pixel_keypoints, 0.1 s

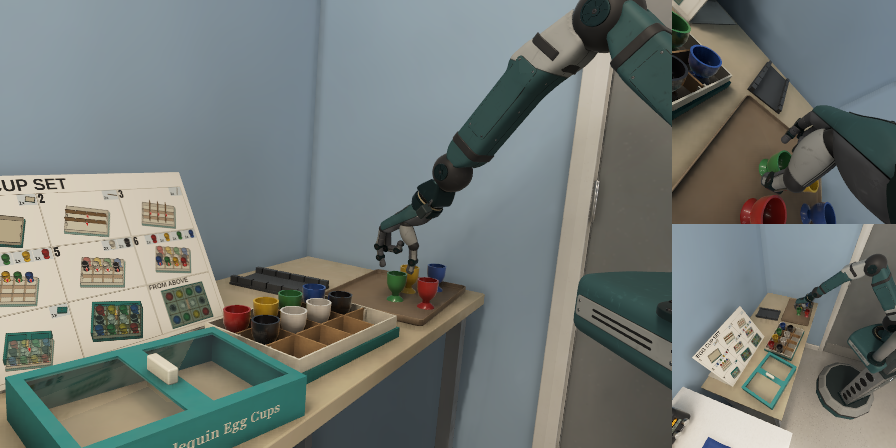R 128 86 1125, 0 97 25, -76 -16 63, 35, tips 15 12 124, 15 81 126, 6 43 74. Base. Camera 354, 6 -98 -16

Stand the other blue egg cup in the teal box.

R576475542584559534563549542t500500500i500500499m500500500 B500500500
